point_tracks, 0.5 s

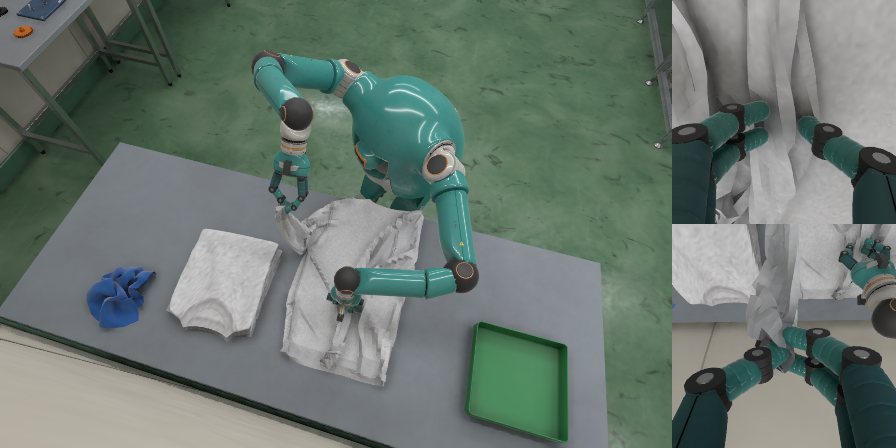R -125 -48 962, -16 85 51, 97 24 -9, 0, tips 0 -5 143, 12 6 146, -12 5 145. L 28 259 1203, -1 47 88, -96 -25 13, 22, tips 0 20 145, 12 -19 147, -12 -20 146. Base. Camera 1218, 1 -47 -88
0: (290.9, 160.4, 0.902)
1: (282.5, 203.2, 0.963)
2: (290.0, 205.0, 0.961)
3: (0.000, -0.005, 0.143)
4: (0.012, 0.006, 0.146)
5: (-0.012, 0.005, 0.145)
10: (344.9, 292.5, 1.097)
11: (337.4, 302.1, 1.206)
12: (350.1, 305.8, 1.201)
13: (0.000, 0.020, 0.145)
14: (0.012, -0.019, 0.147)
15: (-0.012, -0.020, 0.146)
base: (0.000, 0.000, 0.000)

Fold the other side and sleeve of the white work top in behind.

0: (290.9, 160.4, 0.901)
1: (282.5, 203.2, 0.963)
2: (290.0, 205.0, 0.961)
3: (0.000, 0.005, 0.138)
4: (0.012, -0.002, 0.142)
5: (-0.012, -0.003, 0.141)
10: (346.7, 293.2, 1.096)
11: (341.5, 303.4, 1.204)
12: (349.3, 305.7, 1.201)
13: (0.000, 0.013, 0.145)
14: (0.012, -0.010, 0.147)
15: (-0.012, -0.011, 0.146)
